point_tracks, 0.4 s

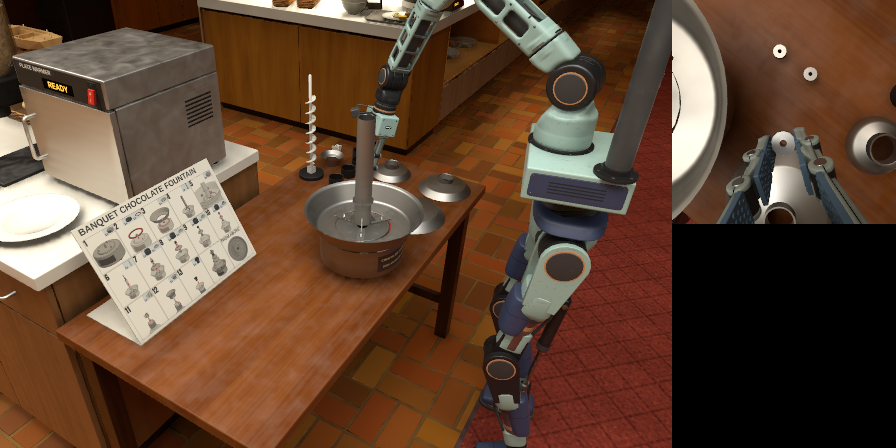R 96 -165 1647, -22 86 46, -38 -51 77, 23. Base. Camera 923, 1 -84 -54
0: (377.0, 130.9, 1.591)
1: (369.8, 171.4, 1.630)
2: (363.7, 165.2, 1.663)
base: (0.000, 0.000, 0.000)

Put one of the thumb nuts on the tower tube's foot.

0: (383.1, 121.9, 1.532)
1: (377.3, 164.1, 1.571)
2: (369.8, 159.7, 1.594)
